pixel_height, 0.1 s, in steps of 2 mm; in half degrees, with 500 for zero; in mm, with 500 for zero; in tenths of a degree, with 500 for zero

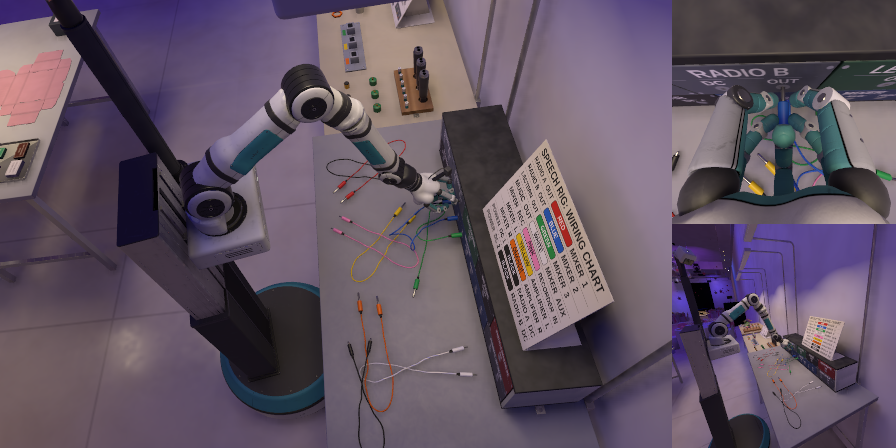R 194 1240 844, 67 74 2, -58 54 -61, 23, tips 0 -25 147, 24 -8 147, 6 12 145, 12 -17 93, -15 -2 145. Base. Camera 2225, -11 84 53, 99 13 0

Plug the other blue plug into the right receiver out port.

R447200493500500500485t500500500i500500501m491494494r500500500l510505494 B500500500
